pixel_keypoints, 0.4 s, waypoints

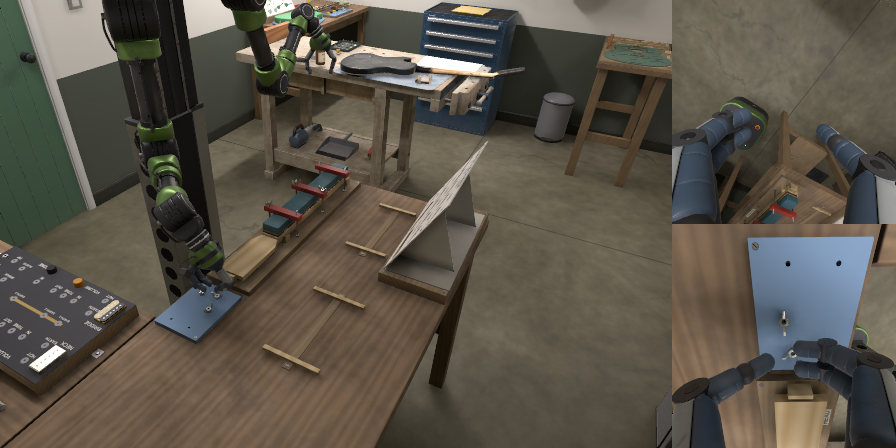R -320 172 1246, -2 82 57, -92 -25 32, 18, tips 0 -18 129, 12 17 131, -12 17 130. L -67 -660 2066, -2 82 57, 100 1 3, 71, tips 0 45 145, 12 -43 146, -12 -44 146. Base. Camera 1787, 2 -82 -57

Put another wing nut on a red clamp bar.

R366567501376623501367617500t500500500i500499499m500500501 L483227500494270500473270500t500501499i500500500m500500500 B500500500
